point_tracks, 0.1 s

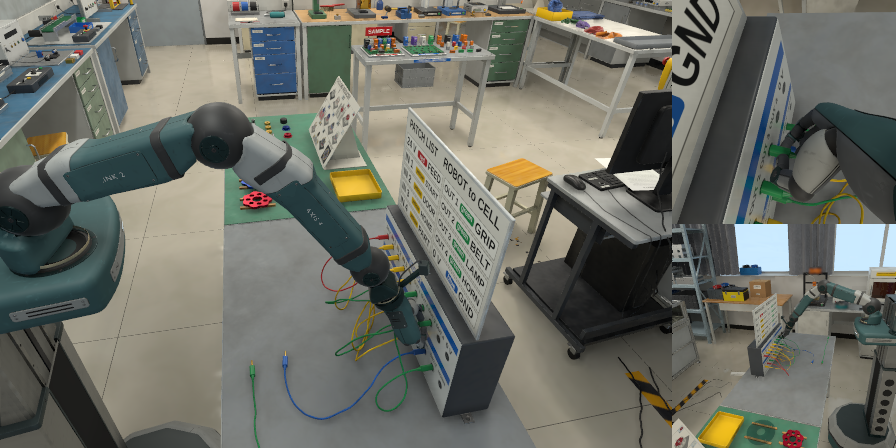R 192 220 951, 53 16 84, 7 97 -23, 1, tips 16 35 105, 18 58 109, 7 44 65. Base. Camera 889, 1 -81 -58
0: (400.5, 325.1, 0.851)
1: (421.7, 318.1, 0.954)
2: (422.8, 327.9, 0.949)
3: (0.016, 0.035, 0.105)
4: (0.018, 0.058, 0.109)
5: (0.007, 0.044, 0.065)
base: (0.000, 0.000, 0.000)

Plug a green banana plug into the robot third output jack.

0: (405.5, 324.8, 0.851)
1: (426.3, 317.9, 0.953)
2: (427.4, 327.2, 0.949)
3: (0.020, 0.051, 0.096)
4: (0.022, 0.040, 0.097)
5: (0.007, 0.045, 0.063)
